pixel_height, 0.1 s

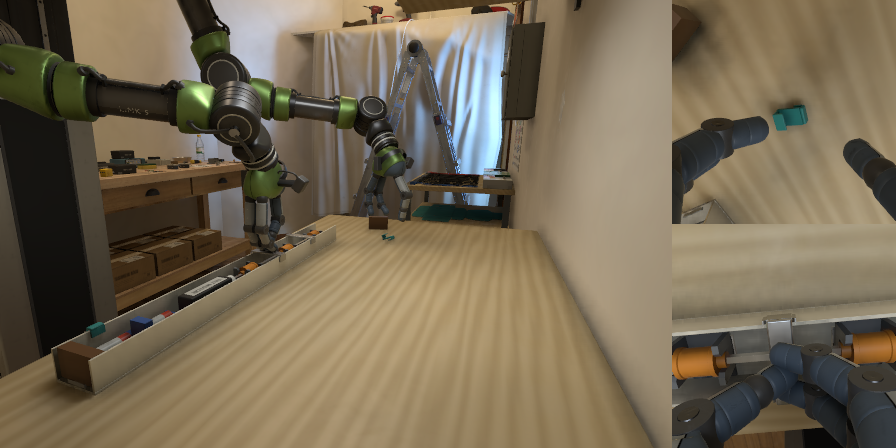R -123 191 667, 0 100 1, -38 1 -93, 0, tips 0 0 142, 12 0 144, -12 0 144. L 125 177 906, 1 100 0, 59 -1 -81, 62, tips 0 46 146, 12 -18 143, -12 -47 147. Base. Camera 246, 0 22 97, 100 0 0

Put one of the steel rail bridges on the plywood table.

R267248047500500500500t500519489i500484492m500484492 L387211068500500500494t500500500i500516493m500500500 B500500500
